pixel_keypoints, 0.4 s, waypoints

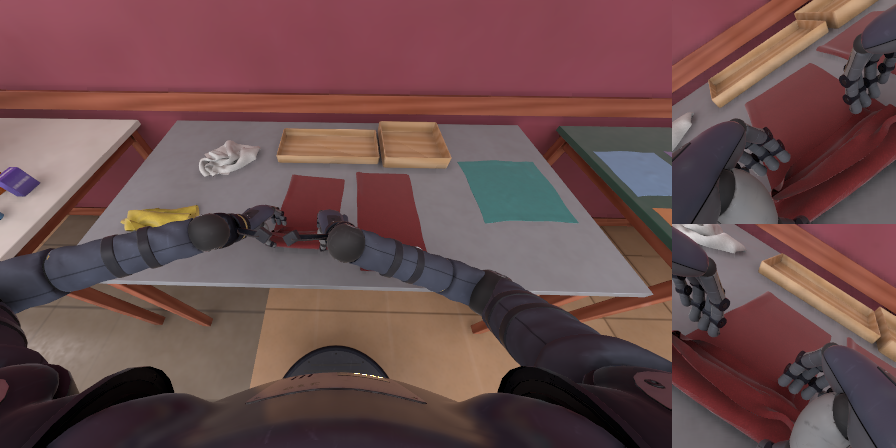R -40 34 636, -20 47 86, -6 -88 47, 56, tips 15 11 124, 21 82 125, 4 83 125, -12 83 122, -27 85 110. L -167 24 642, 22 50 84, -22 86 -45, 56, tips 14 -11 124, 21 -82 126, 4 -82 126, -13 -82 122, -28 -85 109. Base. Head 0 54. Camera 585, 0 -58 -81

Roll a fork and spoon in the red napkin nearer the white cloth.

R492485506485534509485501502t500500500i500500500m500500500r500500499l500500500 L420478506437532501446493507t500500500i500500500m500500500r500500500l500501500 B500500500
